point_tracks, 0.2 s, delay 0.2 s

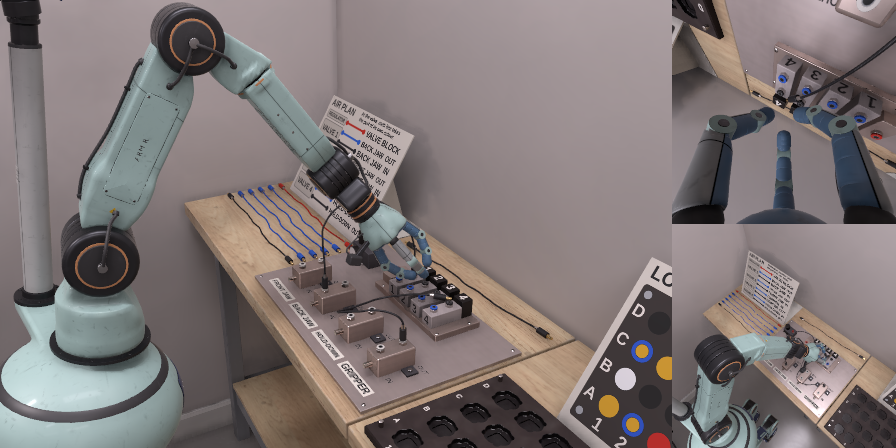R 159 85 1271, 66 71 26, -13 -23 96, 26, tips 0 -21 147, 18 11 147, -18 10 147. Camera 755, -2 -90 -44
0: (377.8, 223.0, 1.239)
1: (420.9, 270.9, 1.248)
2: (414.9, 263.8, 1.293)
3: (0.000, -0.021, 0.147)
4: (0.018, 0.011, 0.147)
5: (-0.018, 0.010, 0.147)

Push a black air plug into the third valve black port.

0: (371.6, 226.2, 1.243)
1: (420.0, 268.1, 1.253)
2: (406.1, 270.2, 1.293)
